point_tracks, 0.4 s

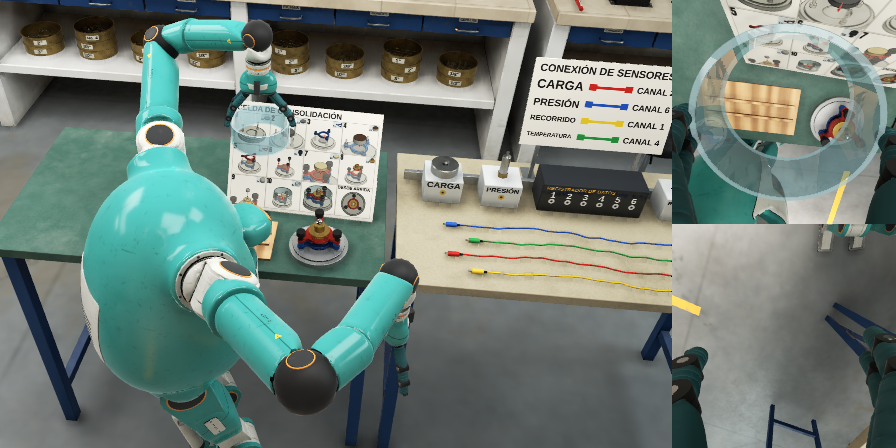R 100 272 1357, -5 75 66, -42 -61 67, 126, tips 0 -75 146, 12 74 147, -12 74 147. L -195 -260 1716, -6 74 66, 100 5 3, 126, tips 0 85 140, 12 -79 144, -12 -79 144. Base. Camera 1260, 4 -75 -66
0: (390.7, 319.4, 1.277)
1: (402.6, 386.7, 1.308)
2: (368.1, 332.3, 1.405)
3: (0.000, -0.075, 0.146)
4: (0.012, 0.074, 0.147)
5: (-0.012, 0.074, 0.147)
10: (257.3, 78.8, 1.636)
11: (287.1, 122.2, 1.718)
12: (229.5, 119.1, 1.714)
13: (0.000, 0.085, 0.140)
14: (0.012, -0.079, 0.144)
15: (-0.012, -0.079, 0.144)
base: (0.000, 0.000, 0.000)

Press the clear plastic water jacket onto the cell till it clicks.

0: (390.8, 319.7, 1.277)
1: (402.7, 387.0, 1.308)
2: (368.2, 332.5, 1.405)
10: (277.9, 91.9, 1.623)
11: (307.1, 134.8, 1.705)
12: (249.0, 132.3, 1.700)
13: (0.000, 0.068, 0.147)
14: (0.012, -0.065, 0.149)
15: (-0.012, -0.065, 0.149)
